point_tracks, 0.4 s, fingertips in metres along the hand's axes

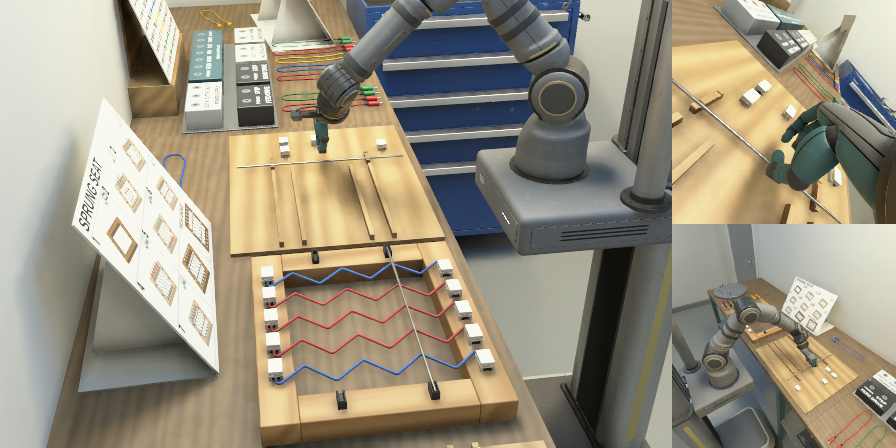R -32 -155 1633, -6 84 54, -13 -55 83, 7, tips 15 26 91, 15 53 92, 6 37 63. Base. Camera 743, -2 -86 -51
0: (322.2, 94.8, 1.568)
1: (320.1, 151.4, 1.622)
2: (318.7, 145.4, 1.644)
3 thumb: (0.015, 0.026, 0.091)
4 index: (0.015, 0.053, 0.092)
5 middle: (0.006, 0.037, 0.063)
base: (0.000, 0.000, 0.000)

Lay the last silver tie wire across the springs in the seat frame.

0: (320.6, 95.0, 1.566)
1: (318.6, 151.7, 1.620)
2: (317.2, 145.6, 1.642)
4 index: (0.014, 0.053, 0.092)
5 middle: (0.005, 0.037, 0.063)
